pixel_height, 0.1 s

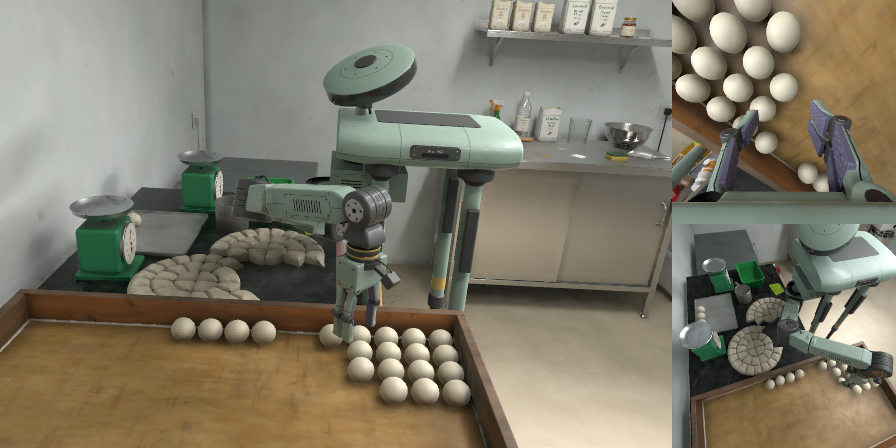R 74 589 979, 0 100 1, -72 1 -70, 64. Base. Camera 717, 2 36 93, 100 -6 0

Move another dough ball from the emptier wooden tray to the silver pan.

R361333113498500500500
